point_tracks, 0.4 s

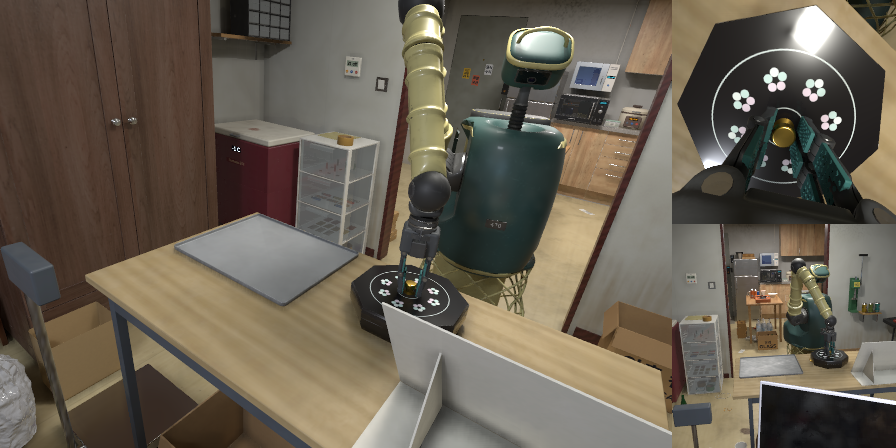R 178 140 913, -9 91 40, 96 19 -20, 30. Camera 565, 9 -91 -40
0: (419.1, 236.9, 0.865)
1: (399.6, 280.1, 0.919)
2: (420.6, 284.7, 0.908)

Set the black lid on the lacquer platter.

0: (419.3, 236.1, 0.864)
1: (395.2, 278.4, 0.920)
2: (425.7, 285.0, 0.905)
